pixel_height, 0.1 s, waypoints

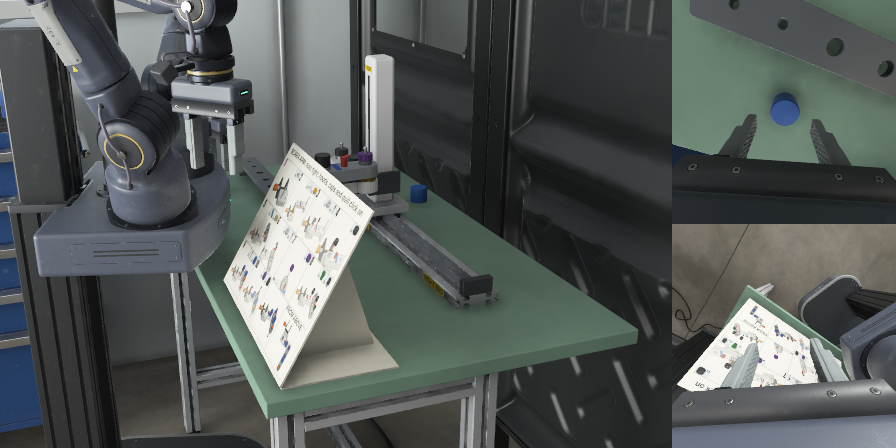R -178 331 1168, 0 100 0, -86 0 51, 60. L -307 586 2060, 0 100 0, 57 0 -82, 63. Base. Camera 664, -1 34 94, 100 2 0

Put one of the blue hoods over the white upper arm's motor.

R216162333500500501500 L220179034 B500500500
